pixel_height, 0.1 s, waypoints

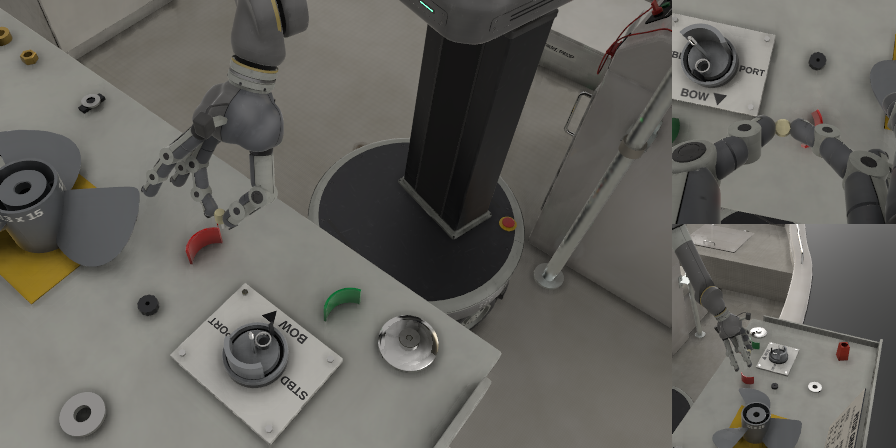R -152 678 507, -28 84 -46, -86 -1 50, 12, tips 0 -20 175, 30 96 176, 0 15 177, -30 96 176. Camera 816, 1 82 58, 100 -1 0

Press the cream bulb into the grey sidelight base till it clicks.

R243259147499493499488t500507497i500499500m500488496r500499500
